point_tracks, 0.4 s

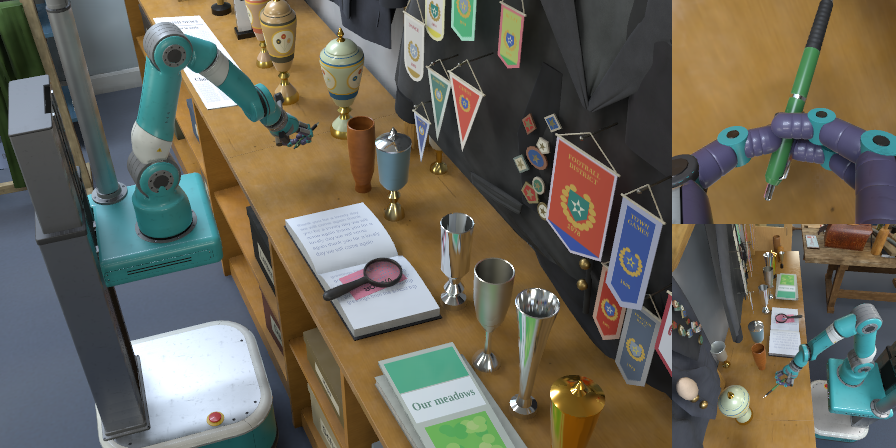R -90 -209 2167, 41 31 86, 90 -31 -31, 0, tips 0 -8 108, 10 1 107, -10 8 110. Camera 2079, -5 -77 -63
0: (277.6, 121.0, 2.064)
1: (296.3, 141.9, 2.170)
2: (303.2, 139.2, 2.164)
3: (0.000, -0.008, 0.108)
4: (0.010, 0.001, 0.107)
5: (-0.010, 0.008, 0.110)

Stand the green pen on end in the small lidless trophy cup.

0: (279.4, 111.5, 2.042)
1: (300.5, 136.0, 2.142)
2: (306.3, 130.5, 2.139)
3: (0.000, -0.006, 0.107)
4: (0.010, 0.001, 0.108)
5: (-0.010, 0.001, 0.107)
